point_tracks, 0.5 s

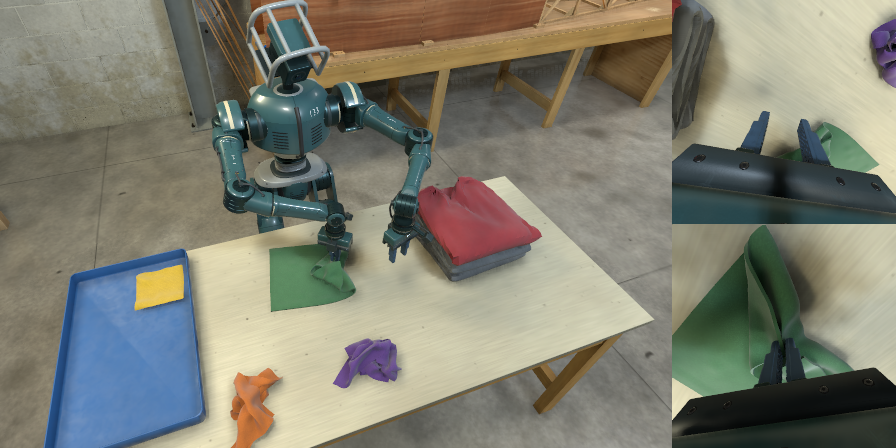R -3 118 1426, 0 72 70, 94 23 -24, 7. L 197 98 1288, 0 72 70, -78 43 -44, 40. Base. Camera 1938, 0 -71 -70
0: (334.2, 232.7, 1.342)
1: (330.6, 255.6, 1.429)
2: (337.8, 257.5, 1.423)
10: (401.4, 227.0, 1.204)
11: (390.1, 258.3, 1.275)
12: (403.8, 249.4, 1.302)
base: (0.000, 0.000, 0.000)

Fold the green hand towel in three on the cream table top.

0: (337.8, 238.1, 1.354)
1: (334.1, 260.5, 1.441)
2: (341.0, 262.3, 1.435)
10: (401.4, 227.1, 1.204)
11: (390.1, 258.3, 1.275)
12: (403.8, 249.4, 1.302)
